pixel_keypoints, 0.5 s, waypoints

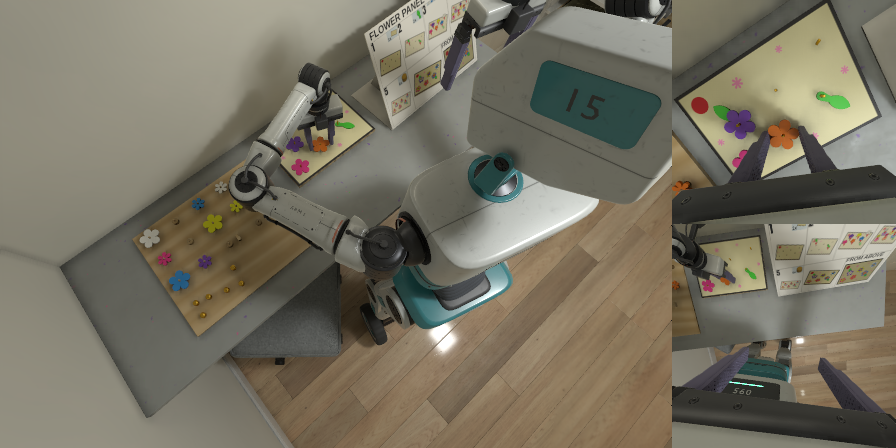R 288 -316 708, 2 35 94, 90 -41 13, 128. L -47 -249 1053, 2 36 93, 95 -30 10, 53. Base. Camera 930, -2 -35 -94

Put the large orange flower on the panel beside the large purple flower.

R663190499 L481342506497374506471386505 B501500500
